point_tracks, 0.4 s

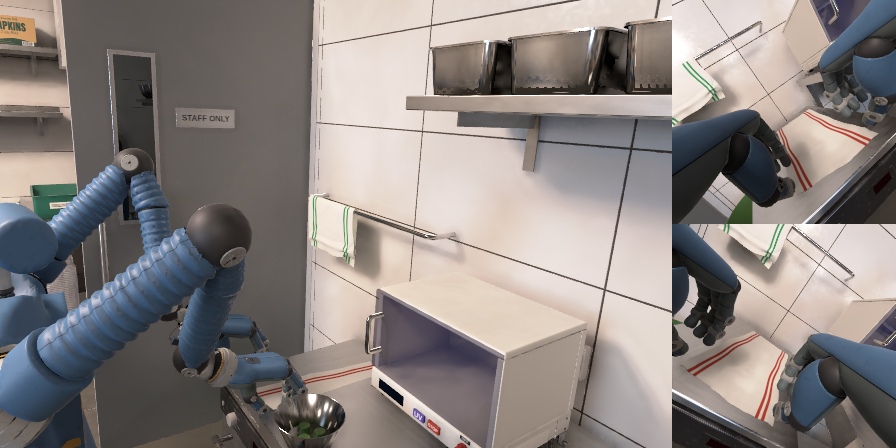R -154 486 1246, 25 89 38, 82 -40 40, 24, tips 26 50 198, 37 100 199, 7 100 199, -22 100 194. L -263 439 1426, 27 90 34, -90 36 -24, 24, tips 26 -50 198, 37 -100 200, 7 -100 200, -22 -101 193. Camera 859, 4 -97 -23
0: (263.1, 370.6, 1.201)
1: (269.9, 410.0, 1.237)
2: (284.3, 400.8, 1.255)
3: (0.026, 0.050, 0.198)
4: (0.037, 0.100, 0.199)
5: (0.007, 0.100, 0.199)
6: (-0.022, 0.100, 0.194)
10: (235.2, 334.6, 1.385)
11: (241.8, 370.0, 1.420)
12: (255.5, 363.7, 1.431)
13: (0.026, -0.050, 0.198)
14: (0.037, -0.100, 0.200)
15: (0.007, -0.100, 0.200)
16: (-0.022, -0.101, 0.193)

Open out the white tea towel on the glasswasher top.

0: (293.7, 340.9, 1.223)
1: (290.5, 383.1, 1.248)
2: (305.3, 377.0, 1.269)
10: (262.9, 309.1, 1.409)
11: (260.2, 346.1, 1.435)
12: (274.4, 342.7, 1.449)
16: (-0.022, -0.101, 0.194)
